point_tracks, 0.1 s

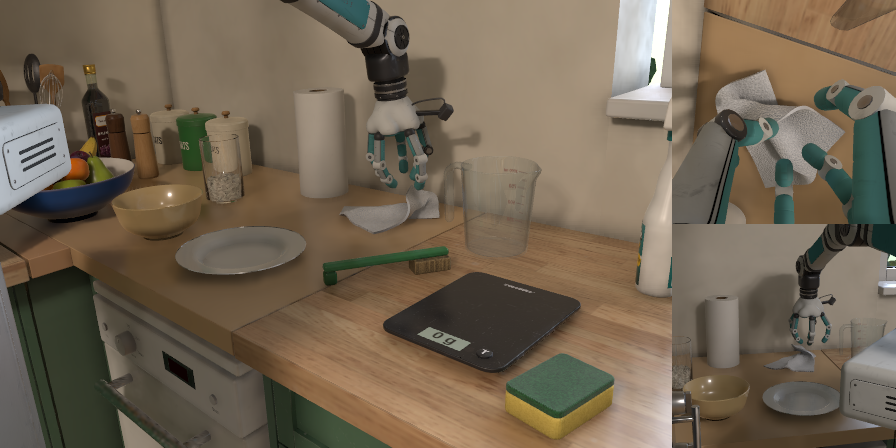R 124 -91 1158, 16 91 37, -97 21 -8, 34, tips 0 -22 147, 53 -17 147, 15 21 147, -15 21 147, -52 -17 146. Camera 390, -5 -94 -32
0: (392.7, 112.0, 1.113)
1: (414.6, 171.8, 1.160)
2: (387.0, 177.5, 1.155)
3: (0.000, -0.022, 0.147)
4: (0.053, -0.017, 0.147)
5: (0.015, 0.021, 0.147)
6: (-0.015, 0.021, 0.147)
7: (-0.052, -0.017, 0.146)

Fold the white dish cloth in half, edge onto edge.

0: (389.9, 116.7, 1.118)
1: (416.1, 175.9, 1.156)
2: (388.1, 182.1, 1.159)
3: (0.000, -0.023, 0.147)
4: (0.052, -0.017, 0.147)
